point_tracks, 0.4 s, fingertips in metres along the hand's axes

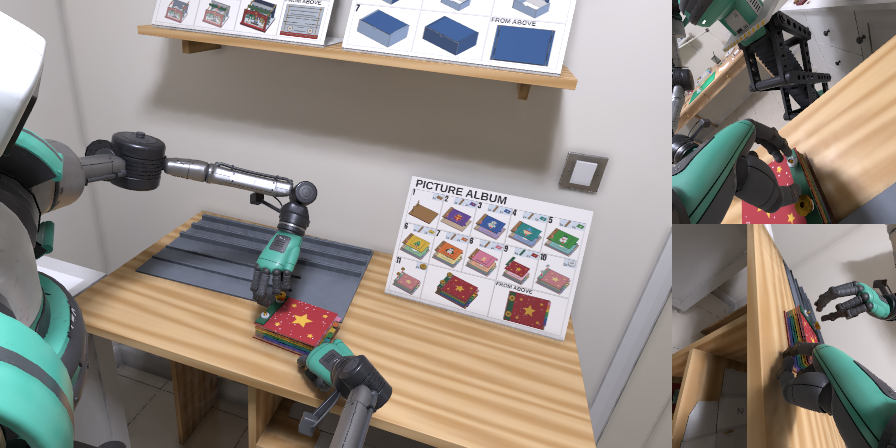R -16 305 898, 9 62 78, -64 -57 52, 0, tips 33 78 94, 29 110 121, 6 40 64, -10 37 59, -22 37 54. L -141 148 993, -9 89 44, 38 -37 85, 36, tips 15 -20 125, 24 -71 125, 6 -71 125, -10 -40 66, -21 -39 59. Base. Camera 679, 8 -89 -45
0: (319.4, 357.6, 0.804)
1: (329.8, 386.2, 0.893)
2: (323.2, 378.4, 0.903)
3 thumb: (0.033, 0.078, 0.094)
4 index: (0.029, 0.110, 0.121)
5 middle: (0.006, 0.040, 0.064)
6 ring: (-0.010, 0.037, 0.059)
7 little: (-0.022, 0.037, 0.054)
10: (270.0, 243.1, 0.941)
11: (274.8, 286.3, 1.017)
12: (261.6, 299.5, 0.970)
13 thumb: (0.015, -0.020, 0.125)
14 index: (0.024, -0.071, 0.125)
15 middle: (0.006, -0.071, 0.125)
16 ring: (-0.010, -0.040, 0.066)
17 little: (-0.021, -0.039, 0.059)
base: (0.000, 0.000, 0.000)

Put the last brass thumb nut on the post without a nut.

0: (319.2, 357.5, 0.805)
1: (329.8, 386.2, 0.893)
2: (323.2, 378.5, 0.904)
4 index: (0.029, 0.108, 0.122)
7 little: (-0.022, 0.037, 0.055)
10: (263.5, 230.8, 0.977)
11: (263.4, 273.1, 1.053)
12: (262.3, 286.3, 1.005)
13 thumb: (0.015, -0.023, 0.124)
14 index: (0.023, -0.071, 0.125)
15 middle: (0.006, -0.070, 0.125)
17 little: (-0.021, -0.039, 0.060)
